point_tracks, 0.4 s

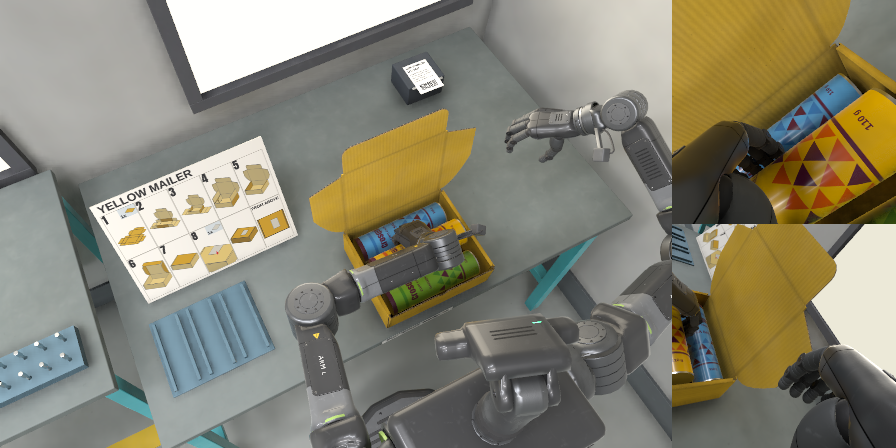R 427 -160 1244, -13 42 90, -94 -34 3, 60, tips 15 9 124, 21 84 125, 4 84 126, -12 85 122, -28 87 109. L 201 64 1371, 5 50 86, 43 77 -47, 60, tips 15 -9 124, 21 -84 125, 3 -84 126, -12 -85 122, -27 -82 109. Base. Camera 2112, -4 -47 -88
0: (552.0, 119.6, 1.137)
1: (543.3, 157.3, 1.243)
2: (509.4, 145.0, 1.246)
3: (0.015, 0.009, 0.124)
4: (0.021, 0.084, 0.125)
5: (0.004, 0.084, 0.126)
6: (-0.012, 0.085, 0.122)
7: (-0.028, 0.087, 0.109)
10: (421.0, 224.8, 1.267)
11: (425.1, 262.3, 1.352)
12: (409.0, 236.4, 1.389)
13: (0.015, -0.009, 0.124)
14: (0.021, -0.084, 0.125)
15: (0.003, -0.084, 0.126)
16: (-0.012, -0.085, 0.122)
17: (-0.027, -0.082, 0.109)
base: (0.000, 0.000, 0.000)

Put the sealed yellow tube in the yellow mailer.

0: (552.0, 119.7, 1.136)
1: (543.2, 157.3, 1.243)
2: (509.3, 145.1, 1.245)
3: (0.015, 0.010, 0.124)
4: (0.021, 0.085, 0.125)
5: (0.004, 0.084, 0.125)
10: (420.1, 229.9, 1.287)
11: (422.8, 264.0, 1.375)
12: (409.8, 243.0, 1.406)
13: (0.015, -0.039, 0.119)
14: (0.021, -0.068, 0.124)
15: (0.003, -0.075, 0.124)
16: (-0.013, -0.081, 0.122)
17: (-0.026, -0.081, 0.109)
